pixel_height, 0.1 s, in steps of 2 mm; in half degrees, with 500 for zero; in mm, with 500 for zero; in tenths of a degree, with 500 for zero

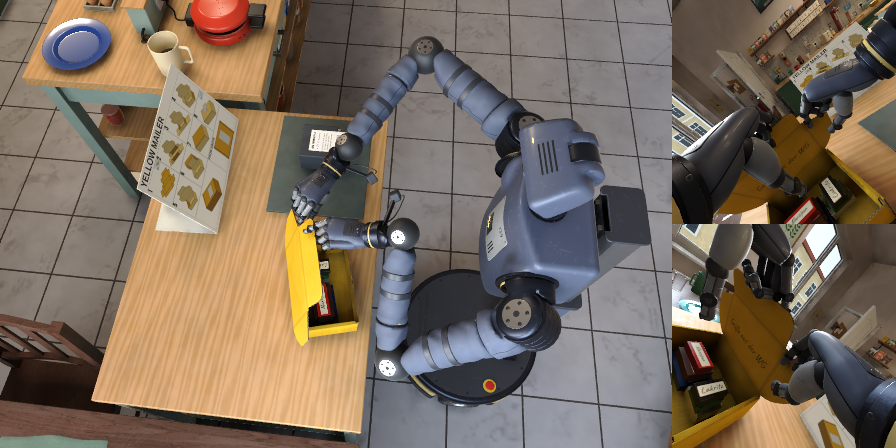R -111 1246 602, -37 82 -44, -53 -57 -63, 16, tips 15 25 124, 15 68 126, 6 43 74, -10 40 66, -21 39 60. L -56 1198 531, -47 88 9, 87 47 -15, 68, tips 15 12 123, 15 -99 126, 6 -44 74, -10 -40 66, -21 -39 60. Base. Camera 2304, -2 90 43, 100 3 0

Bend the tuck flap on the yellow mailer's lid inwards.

R304219529500500500502t500500500i498504500m500500500r500500501l500500500 L325237552500500500498t500500500i500504501m500500500r500500500l500500500 B500500500
